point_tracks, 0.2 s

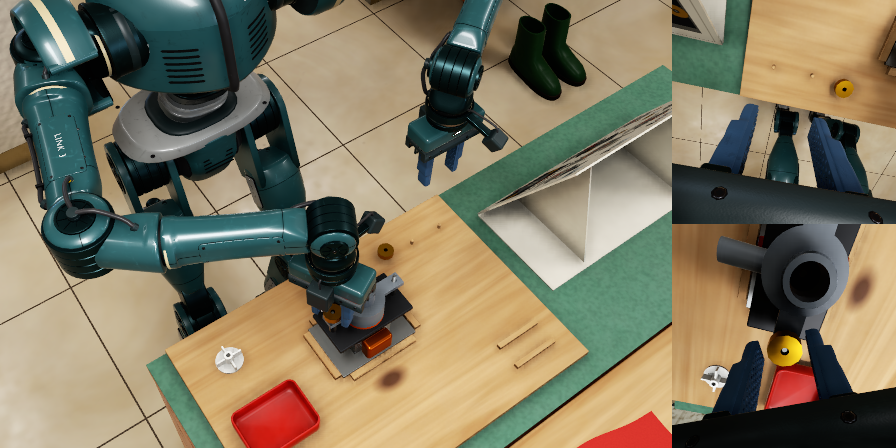R -5 126 1102, 0 58 81, 89 37 -27, 37. L 161 -86 1209, 0 58 81, -83 46 -33, 44. Base. Camera 1103, 0 -58 -81
0: (331.1, 265.4, 1.005)
1: (314.0, 302.2, 1.110)
2: (349.0, 318.1, 1.095)
10: (446.3, 115.7, 1.112)
11: (421.1, 177.5, 1.198)
12: (452.6, 160.1, 1.219)
base: (0.000, 0.000, 0.000)

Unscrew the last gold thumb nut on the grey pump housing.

0: (331.0, 265.3, 1.005)
1: (323.4, 300.6, 1.111)
2: (339.5, 319.6, 1.093)
